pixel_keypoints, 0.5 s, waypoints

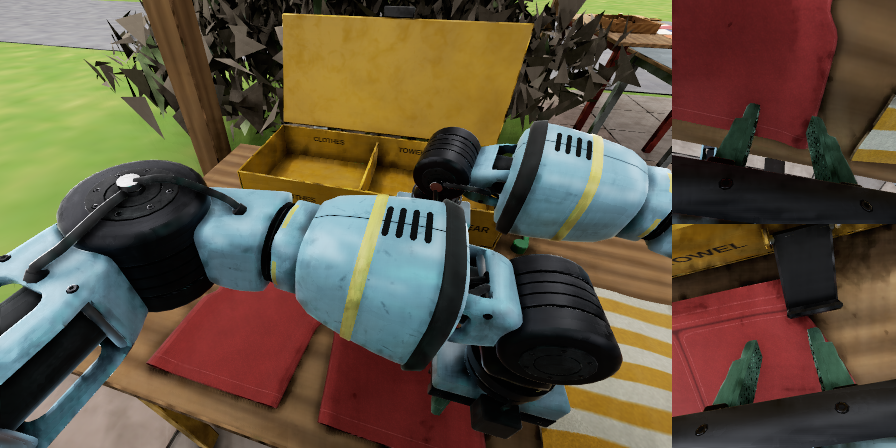R 154 45 549, 5 59 81, 97 17 -19, 45. L 152 224 358, -1 75 67, 97 18 -19, 46. Base. Head 0 42. Camera 458, 0 -74 -67

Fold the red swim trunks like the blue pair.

R589500559561549549594559550 L650737579646801564592778563 B500500500
